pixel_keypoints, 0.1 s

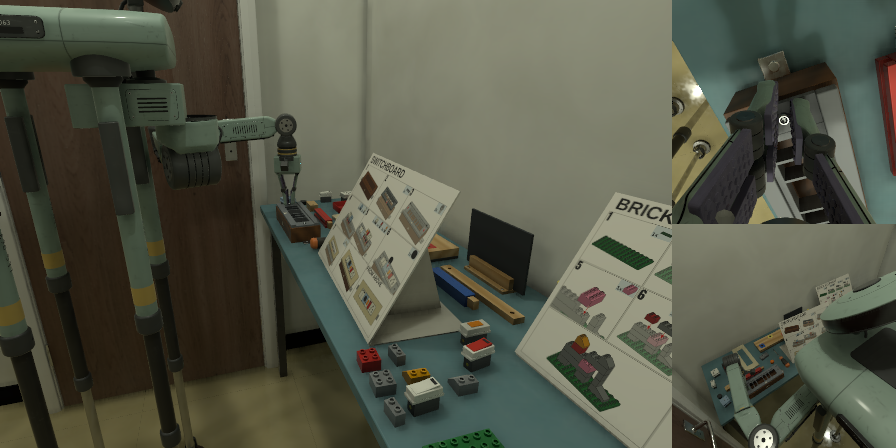R -157 -84 1375, 1 95 32, 100 0 -3, 8. Base. Camera 1184, -1 -95 -32

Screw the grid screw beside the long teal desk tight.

R452410500452461503456462497 B500500500
